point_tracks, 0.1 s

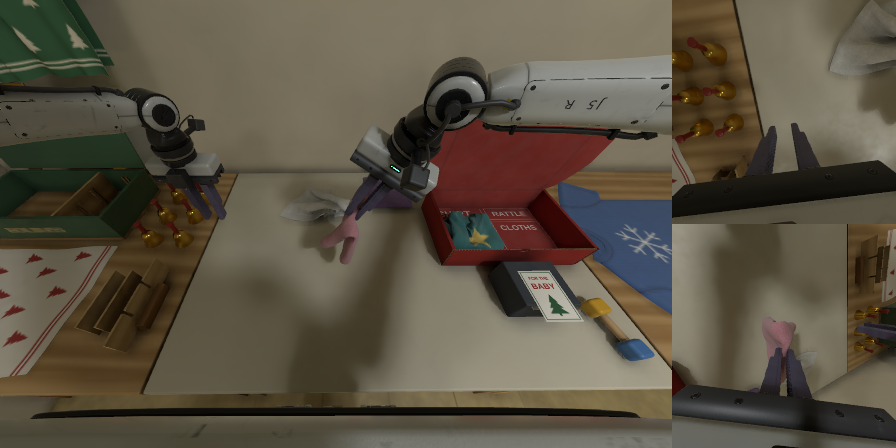R 39 -28 464, -38 47 80, -85 -52 -10, 9. L -315 -27 581, 0 64 77, 100 1 0, 28. Base. Head 0 50. Camera 551, 0 -64 -77
0: (386.3, 172.1, 0.368)
1: (359.8, 213.4, 0.466)
2: (348.0, 206.0, 0.463)
10: (190.8, 175.2, 0.489)
11: (222.6, 212.5, 0.581)
12: (204.2, 212.3, 0.581)
base: (0.000, 0.000, 0.000)
head: (-0.001, 0.872)

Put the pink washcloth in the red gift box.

0: (405.1, 168.5, 0.363)
1: (374.2, 209.5, 0.462)
2: (364.2, 202.2, 0.461)
10: (191.0, 175.2, 0.489)
11: (222.7, 212.6, 0.581)
12: (204.4, 212.4, 0.581)
head: (-0.002, 0.870)
